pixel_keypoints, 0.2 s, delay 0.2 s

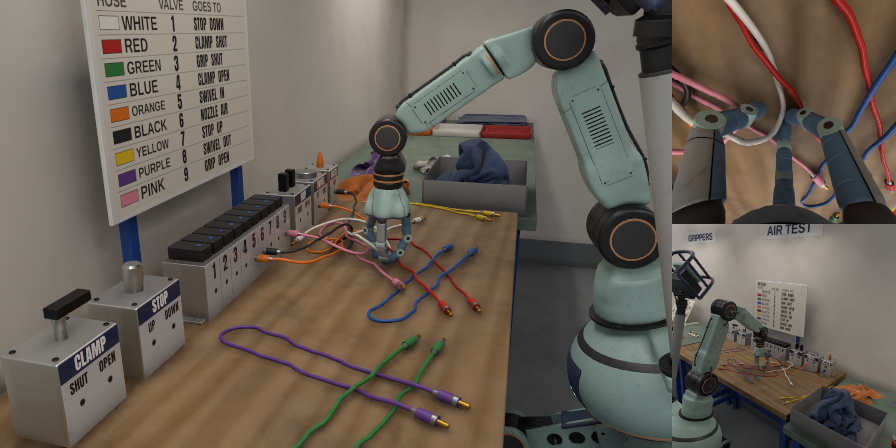R 105 67 1257, 1 95 30, 62 23 -75, 17, tips 0 -31 146, 8 5 147, -7 4 147. Base. Camera 461, -1 -95 -30

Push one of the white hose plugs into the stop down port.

R551467501547548496553552506t500506500i494497500m505497500 B500500500
